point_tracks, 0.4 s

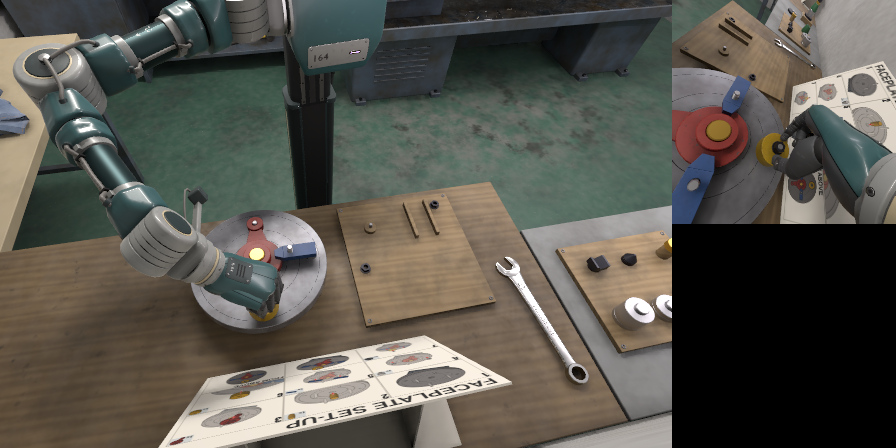R -134 129 672, -3 58 81, 100 5 0, 14, tips 15 26 124, 15 67 125, 7 43 74, -10 40 66, -22 39 60. Base. Camera 734, 2 -58 -82
0: (248.6, 262.4, 0.574)
1: (249.5, 295.7, 0.672)
2: (268.7, 296.6, 0.672)
3: (0.015, 0.026, 0.124)
4: (0.015, 0.067, 0.125)
5: (0.007, 0.043, 0.074)
6: (-0.010, 0.040, 0.066)
7: (-0.022, 0.039, 0.060)
base: (0.000, 0.000, 0.000)

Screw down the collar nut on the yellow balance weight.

0: (249.0, 262.4, 0.575)
1: (252.8, 302.7, 0.665)
2: (266.9, 289.7, 0.680)
3: (0.015, 0.028, 0.124)
4: (0.015, 0.065, 0.125)
5: (0.007, 0.044, 0.074)
7: (-0.021, 0.039, 0.060)
